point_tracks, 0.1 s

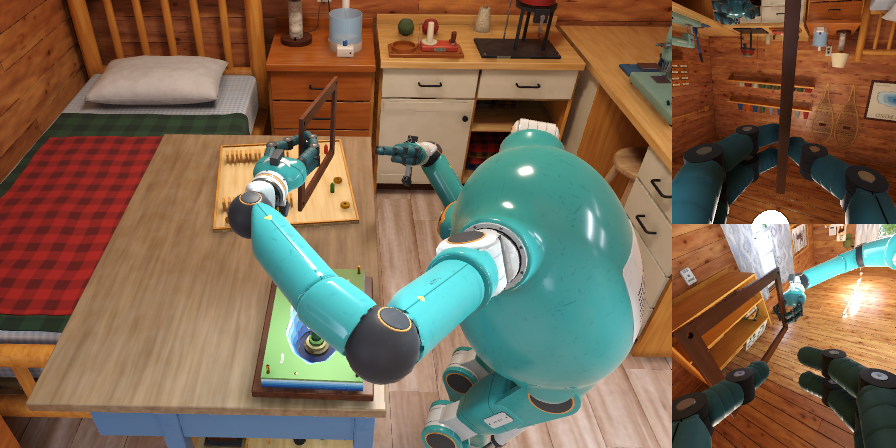R 126 -169 1346, -54 9 -84, 83 23 -51, 23, tips 0 -21 146, 12 19 146, -12 20 146. L -65 -152 1041, 28 -59 76, -96 -17 22, 2, tips 0 10 145, 12 -9 146, -12 -9 147. Base. Camera 1765, 0 -78 -62
0: (409.7, 152.8, 1.446)
1: (380.1, 150.5, 1.357)
2: (396.0, 153.5, 1.335)
3: (0.000, -0.021, 0.146)
4: (0.012, 0.019, 0.146)
5: (-0.012, 0.020, 0.146)
10: (276.8, 175.1, 0.951)
11: (294.3, 140.0, 1.044)
12: (305.4, 141.6, 1.039)
13: (0.000, 0.010, 0.145)
14: (0.012, -0.009, 0.146)
15: (-0.012, -0.009, 0.147)
base: (0.000, 0.000, 0.000)

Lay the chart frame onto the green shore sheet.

0: (409.7, 152.8, 1.446)
1: (380.1, 150.5, 1.357)
2: (395.9, 153.4, 1.335)
10: (290.6, 175.1, 0.929)
11: (313.2, 139.5, 1.020)
12: (323.5, 141.6, 1.014)
13: (0.000, -0.014, 0.131)
14: (0.012, 0.010, 0.137)
15: (-0.012, 0.011, 0.137)
